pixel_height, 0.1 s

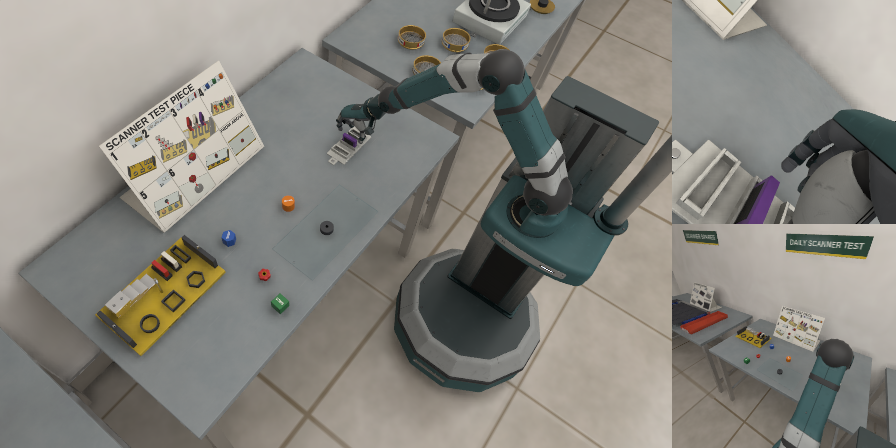R 104 1246 1124, 0 100 0, -78 0 62, 43, tips 15 7 124, 15 87 126, 6 43 74. Base. Camera 1301, 4 85 53, 100 -5 0

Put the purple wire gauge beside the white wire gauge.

R349135046500500500501t500500500i500500500m500500500 B500500500
